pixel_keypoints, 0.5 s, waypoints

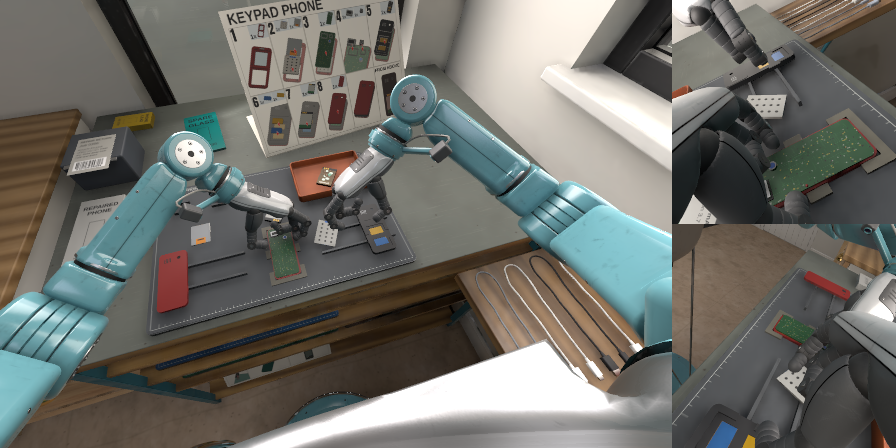R 42 2 518, 9 81 57, -96 23 -17, 35, tips 15 12 110, 15 81 111, 6 44 74. L -105 41 546, 10 82 57, -96 24 -17, 30, tips 16 -16 107, 16 -78 108, 6 -44 75. Base. Camera 479, 0 -58 -81

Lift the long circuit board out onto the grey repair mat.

R518410500537494501507507499t500500500i500500501m500500500 L430449500433535501457526500t500498499i500503500m500501500
